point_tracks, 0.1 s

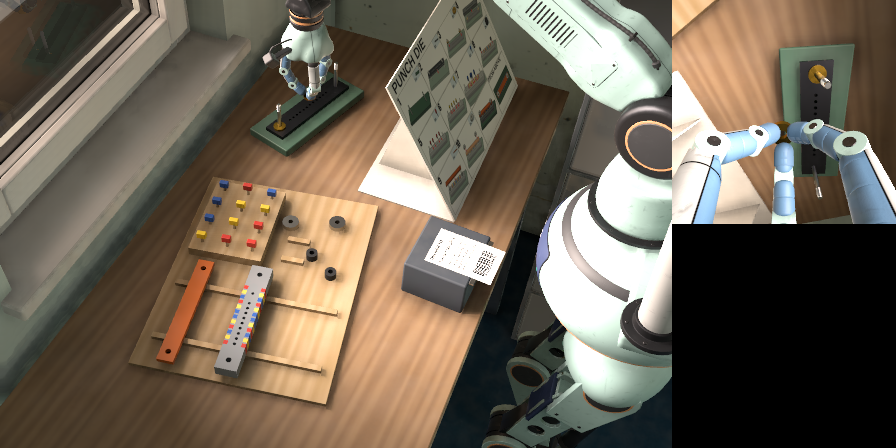R -51 -254 1577, 0 67 74, -28 -71 64, 9, tips 0 -13 145, 11 6 145, -11 6 145. Base. Camera 1149, 1 -66 -75
0: (306.3, 34.9, 1.487)
1: (309.9, 93.0, 1.567)
2: (305.9, 83.4, 1.586)
3: (0.000, -0.013, 0.145)
4: (0.011, 0.006, 0.145)
5: (-0.011, 0.006, 0.145)
base: (0.000, 0.000, 0.000)

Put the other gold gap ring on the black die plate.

0: (311.4, 13.8, 1.527)
1: (313.3, 69.8, 1.611)
2: (311.6, 63.3, 1.624)
3: (0.000, -0.008, 0.142)
4: (0.003, 0.002, 0.141)
5: (-0.003, 0.001, 0.140)
